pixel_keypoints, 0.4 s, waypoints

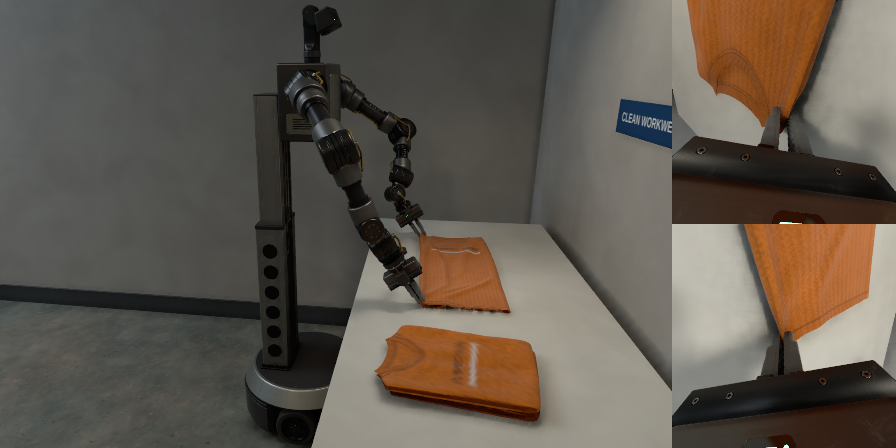R 255 226 1490, 57 80 17, 81 -52 -29, 4. L 364 42 2078, 57 81 16, -81 51 28, 12. Base. Camera 684, -1 -96 -30

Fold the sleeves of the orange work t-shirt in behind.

R561562500577613501588604498 L569479500580517501588509499
